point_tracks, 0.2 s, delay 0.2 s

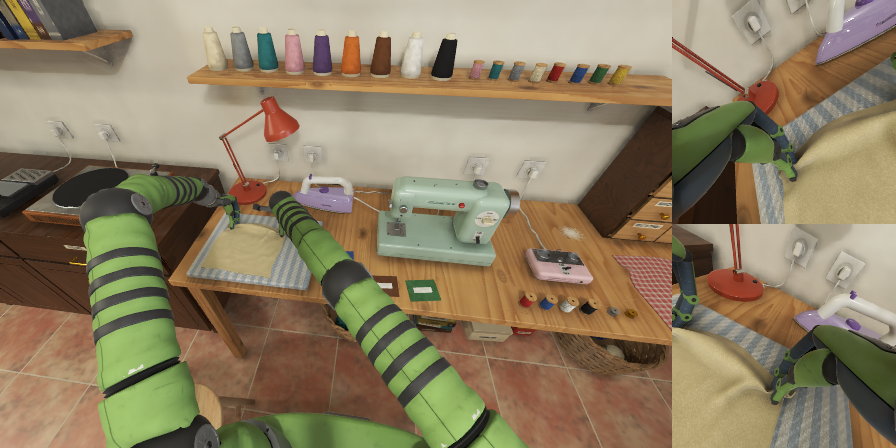R -204 25 1047, -17 72 68, 9 -67 73, 0, tips 15 26 147, 23 39 144, 6 40 143. L -403 -4 1077, 1 76 65, -20 64 -75, 0, tips 14 -25 147, 23 -40 143, 6 -39 143. Camera 787, 0 -72 -70
0: (282.8, 205.8, 0.965)
1: (281.1, 231.4, 1.039)
2: (282.3, 227.8, 1.054)
3: (0.015, 0.026, 0.147)
4: (0.023, 0.039, 0.144)
5: (0.006, 0.040, 0.143)
10: (224.4, 196.9, 0.999)
11: (231.5, 223.7, 1.069)
12: (233.9, 220.5, 1.084)
13: (0.014, -0.025, 0.147)
14: (0.023, -0.040, 0.143)
15: (0.006, -0.039, 0.143)

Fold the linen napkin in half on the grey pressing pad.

0: (280.6, 203.7, 0.940)
1: (279.8, 229.0, 1.019)
2: (280.9, 225.1, 1.033)
3: (0.016, 0.045, 0.146)
4: (0.019, 0.029, 0.138)
5: (0.006, 0.037, 0.141)
10: (220.7, 194.8, 0.973)
11: (229.1, 221.3, 1.049)
12: (231.5, 217.9, 1.063)
13: (0.015, -0.044, 0.146)
14: (0.019, -0.030, 0.138)
15: (0.006, -0.035, 0.141)
